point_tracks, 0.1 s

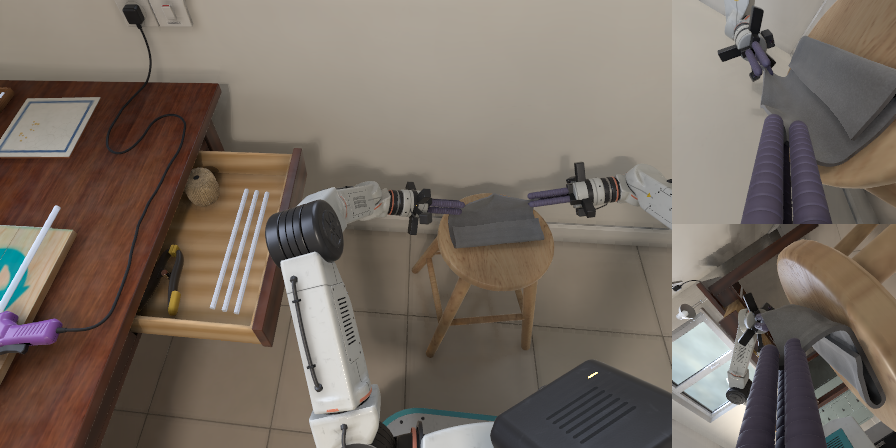R 504 -60 1141, -95 14 28, 31 29 91, 9. L 314 -45 1145, 98 5 17, -9 97 21, 9. Camera 1460, -8 -56 -83
0: (583.7, 192.3, 1.108)
1: (532.4, 197.8, 1.128)
2: (531.4, 201.6, 1.154)
10: (412.6, 202.8, 1.124)
11: (456.4, 211.1, 1.148)
12: (458.0, 200.1, 1.142)

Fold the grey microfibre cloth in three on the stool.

0: (584.7, 193.6, 1.104)
1: (533.8, 201.7, 1.123)
2: (532.4, 203.5, 1.147)
10: (413.1, 205.8, 1.119)
11: (457.1, 213.0, 1.142)
12: (459.0, 204.0, 1.134)
